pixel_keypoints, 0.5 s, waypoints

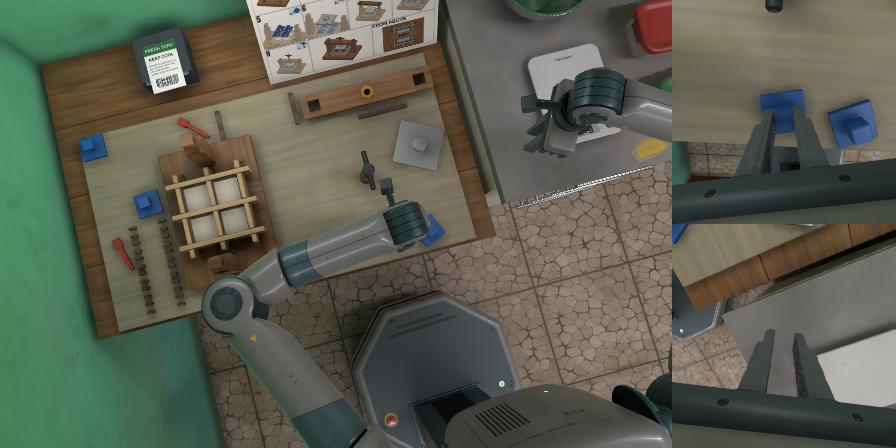R 411 -176 1057, -1 10 99, 26 -96 10, 24. L 121 25 1161, -1 10 100, 90 -44 5, 23. Base. Camera 1199, 0 -10 -100

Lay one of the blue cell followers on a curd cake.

R719347500692388500696358500 L543502438545505445531514445 B500500500
